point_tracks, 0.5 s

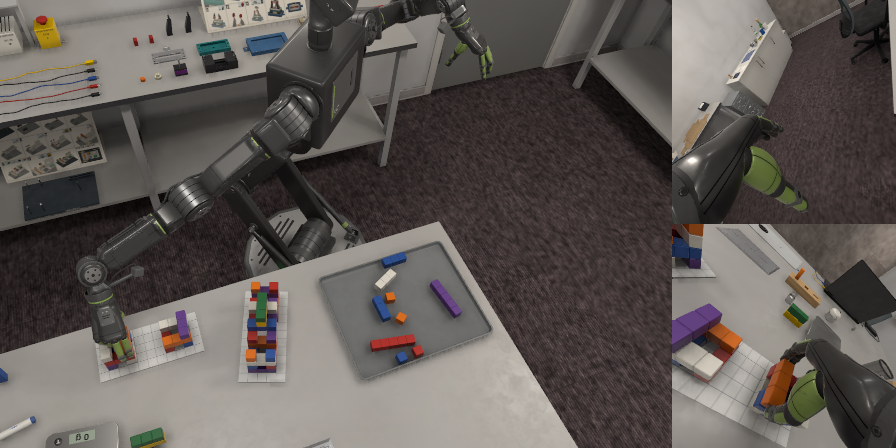R -554 305 1467, -6 59 80, 37 76 -53, 69, tips 15 5 124, 24 89 125, 7 89 125, -10 42 56, -22 42 51. L 407 -483 1746, -6 59 81, -90 -37 21, 96, tips 15 12 123, 21 -106 124, 4 -106 125, -13 -107 122, -28 -104 102. Base. Camera 1469, 6 -59 -81
0: (111.5, 319.0, 1.370)
1: (120.5, 325.2, 1.490)
2: (126.1, 354.9, 1.443)
3: (0.015, 0.005, 0.124)
4: (0.024, 0.089, 0.125)
5: (0.007, 0.089, 0.125)
6: (-0.010, 0.042, 0.056)
7: (-0.022, 0.042, 0.051)
10: (475.7, 34.7, 1.650)
11: (448.1, 61.9, 1.759)
12: (483.6, 73.7, 1.734)
13: (0.015, 0.012, 0.123)
14: (0.021, -0.106, 0.124)
15: (0.004, -0.106, 0.125)
16: (-0.013, -0.107, 0.122)
17: (-0.028, -0.104, 0.102)
base: (0.000, 0.000, 0.000)

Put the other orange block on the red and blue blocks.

0: (111.8, 319.3, 1.372)
1: (121.0, 327.8, 1.488)
2: (125.8, 352.6, 1.449)
3: (0.016, 0.022, 0.123)
4: (0.023, 0.081, 0.125)
5: (0.007, 0.080, 0.124)
6: (-0.011, 0.042, 0.056)
7: (-0.021, 0.041, 0.051)
10: (475.8, 34.7, 1.650)
11: (448.1, 61.9, 1.759)
12: (483.6, 73.7, 1.735)
